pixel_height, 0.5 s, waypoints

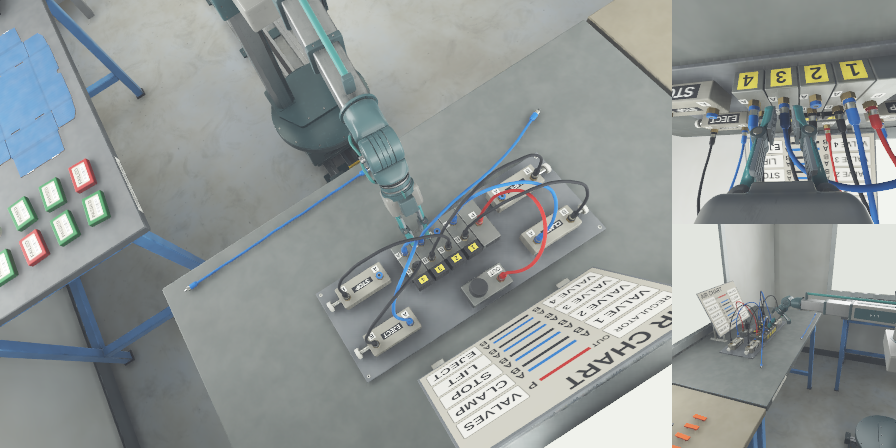R -5 989 301, 26 82 -51, 90 0 44, 21. Base. Camera 1066, -18 93 32, 98 19 0

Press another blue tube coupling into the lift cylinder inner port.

R418209094516509497500 B500500500
